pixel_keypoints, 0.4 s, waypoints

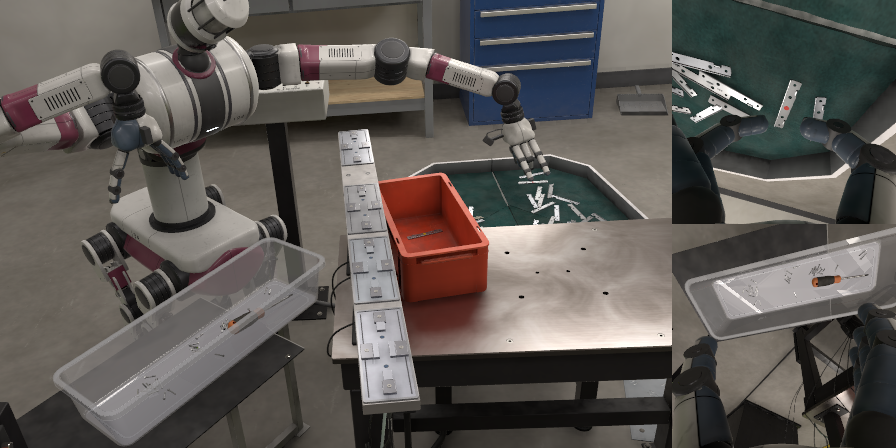R -388 -86 1415, 8 86 50, 73 -39 56, 126, tips 0 -75 145, 23 74 147, 0 74 147, -23 74 147. L 528 -154 1921, 31 88 36, -12 -34 93, 27, tips 0 23 129, 23 -102 129, 0 -21 131, -23 -102 129. Camera 1045, -8 -86 -50

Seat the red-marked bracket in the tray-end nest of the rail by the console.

R299355500t500500500i500500500m500500500r500500500 L676368504684424502688430506t500500499i500500500m500500500r500500500
